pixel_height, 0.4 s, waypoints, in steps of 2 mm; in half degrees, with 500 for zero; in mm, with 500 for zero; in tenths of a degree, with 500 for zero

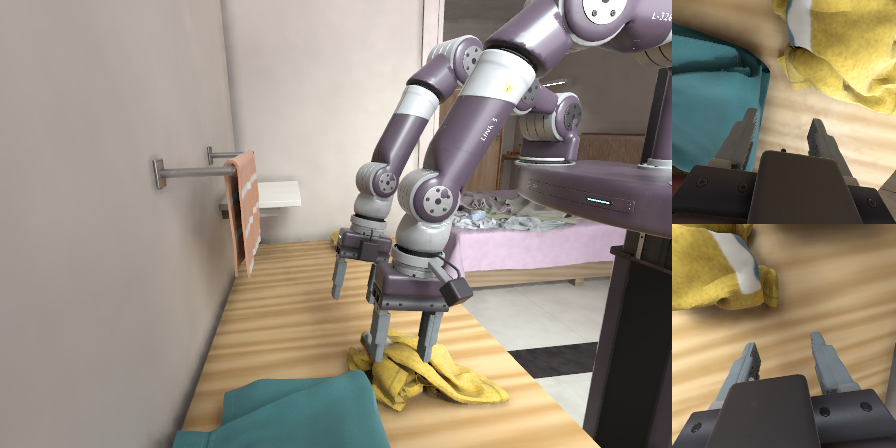R 26 316 641, -22 97 -11, -96 -23 -15, 60. L 84 310 448, -13 99 -2, 98 14 15, 60. Base. Camera 1212, -1 26 96, 100 3 0

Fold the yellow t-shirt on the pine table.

R350294446500500499500 L396350449500500499500 B546485502
